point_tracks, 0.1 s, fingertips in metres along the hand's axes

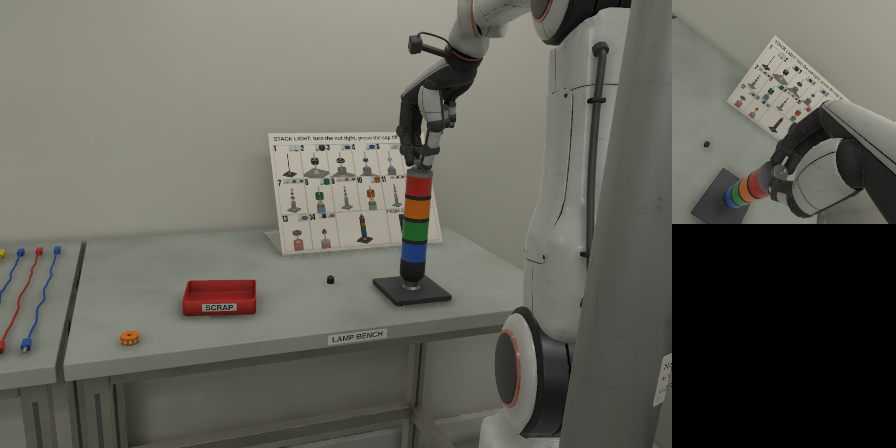R 161 -125 1114, -2 96 29, -36 -27 89, 16, tips 21 49 176, 34 87 178, 8 86 178, -14 60 79, -31 60 72. Camera 461, 4 -96 -28
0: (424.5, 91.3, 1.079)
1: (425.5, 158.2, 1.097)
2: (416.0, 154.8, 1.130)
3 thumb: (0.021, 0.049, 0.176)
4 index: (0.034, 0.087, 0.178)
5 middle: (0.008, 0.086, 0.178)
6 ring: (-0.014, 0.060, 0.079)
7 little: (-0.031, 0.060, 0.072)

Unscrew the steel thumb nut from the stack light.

0: (425.6, 90.7, 1.079)
1: (425.0, 156.8, 1.105)
2: (417.0, 155.0, 1.122)
3 thumb: (0.021, 0.060, 0.173)
4 index: (0.032, 0.082, 0.176)
5 middle: (0.009, 0.080, 0.175)
6 ring: (-0.014, 0.060, 0.080)
7 little: (-0.030, 0.059, 0.073)
